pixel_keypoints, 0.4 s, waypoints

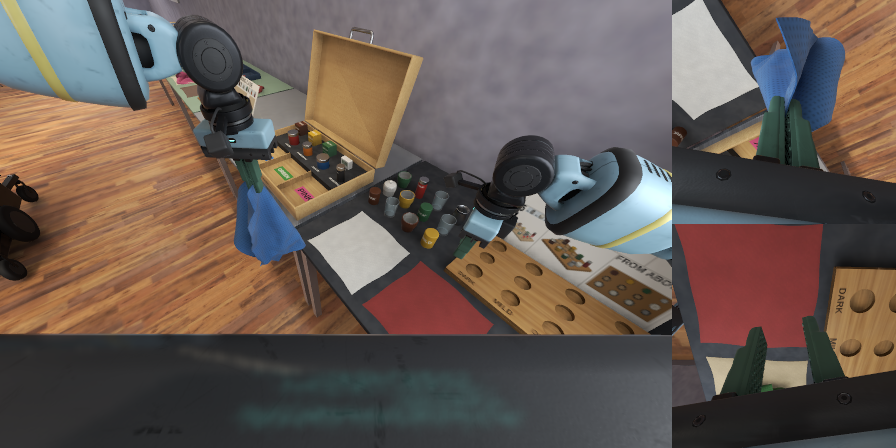R 281 50 494, 0 66 75, 62 -59 51, 33. L -158 -76 438, 1 65 76, -100 -7 7, 2. Base. Head 0 49. Camera 1438, 0 -66 -75

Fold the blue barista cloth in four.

R654475503621545502629522502 L398352508412441505426443505 B500500500
